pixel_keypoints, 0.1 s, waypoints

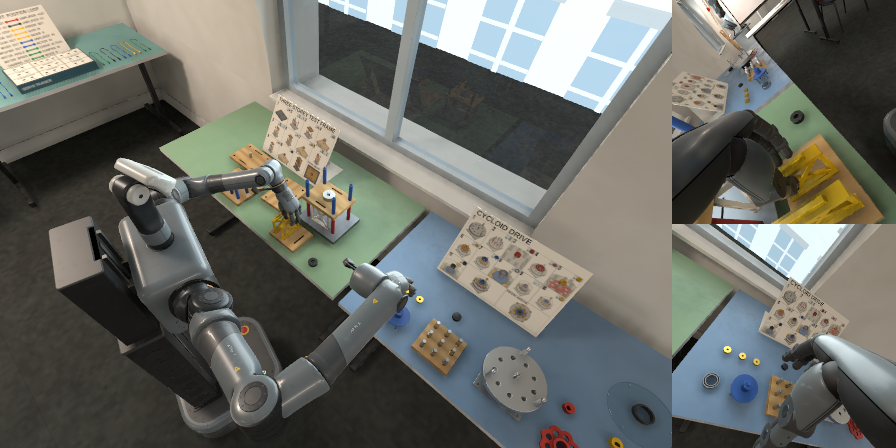R 150 205 1003, -3 63 78, 85 -39 35, 96, tips 17 -13 122, 29 106 123, 6 107 125, -18 107 121. L -192 -19 1422, -4 63 78, -74 -54 40, 23, tips 17 -27 124, 25 -67 124, 6 -66 124, -13 -40 67. Base. Camera 1207, 3 -63 -78

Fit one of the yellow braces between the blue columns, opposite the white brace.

R557571499 L451462502450490500456495503t500498500i500503500m500504500r500500499 B500500500
